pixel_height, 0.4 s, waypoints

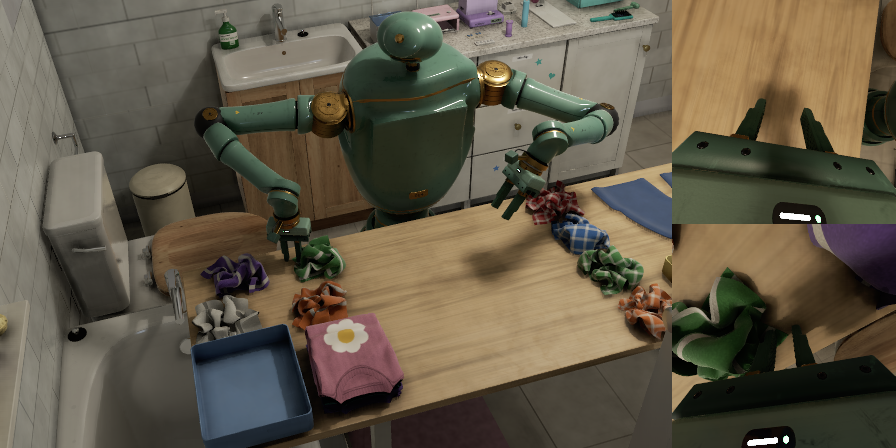R -206 1230 1438, 0 100 0, -99 0 15, 23. L 344 1081 1405, -53 82 -22, -26 9 96, 50. Base. Camera 1243, -4 62 79, 100 7 0

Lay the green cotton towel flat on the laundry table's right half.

R294256012499499500495 L501208162 B500500500
